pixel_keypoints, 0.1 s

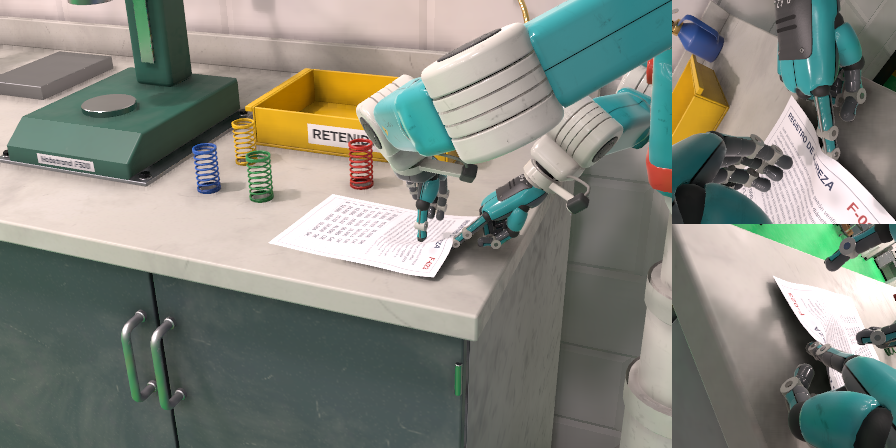R 187 33 978, 5 89 45, -100 0 10, 0, tips 20 55 58, 17 92 67, 3 27 42, -7 24 39, -14 25 36. L 100 -2 944, 1 91 42, -41 39 -82, 46, tips 13 -3 82, 14 -59 83, 3 -59 82, -8 -60 80, -19 -69 68. Camera 1324, -4 -89 -45

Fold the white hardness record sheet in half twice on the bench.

R669395500t500500500i499500500m500500500r501500501l501499500 L584340498570515498586483496t500500500i500501500r500500500
